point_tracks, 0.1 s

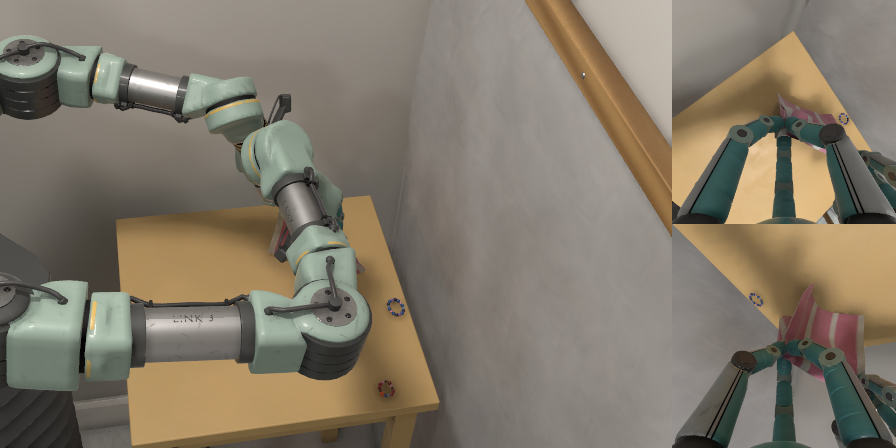R -5 17 1463, 31 46 83, -58 -60 55, 3, tips 0 -5 148, 10 6 147, -10 6 147. L -75 -56 1531, 30 46 83, 94 -26 -20, 2, tips 0 9 146, 7 -4 147, -9 -5 146. Camera 1204, 7 -70 -71
0: (305.7, 196.1, 1.363)
1: (336.3, 238.6, 1.457)
2: (327.6, 229.5, 1.469)
3: (0.000, -0.005, 0.148)
4: (0.010, 0.006, 0.147)
5: (-0.010, 0.006, 0.147)
10: (260.6, 148.6, 1.431)
11: (294.7, 186.2, 1.529)
12: (281.6, 189.9, 1.533)
13: (0.000, 0.009, 0.146)
14: (0.007, -0.004, 0.147)
15: (-0.009, -0.005, 0.146)

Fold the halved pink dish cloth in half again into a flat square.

0: (306.8, 195.3, 1.363)
1: (339.6, 238.2, 1.455)
2: (328.4, 226.5, 1.472)
3: (0.000, 0.013, 0.137)
4: (-0.011, -0.006, 0.133)
5: (0.011, -0.007, 0.134)
10: (261.7, 146.8, 1.431)
11: (297.4, 183.6, 1.528)
12: (282.6, 188.0, 1.534)
13: (0.000, -0.006, 0.138)
14: (-0.014, 0.008, 0.132)
15: (0.009, 0.005, 0.134)
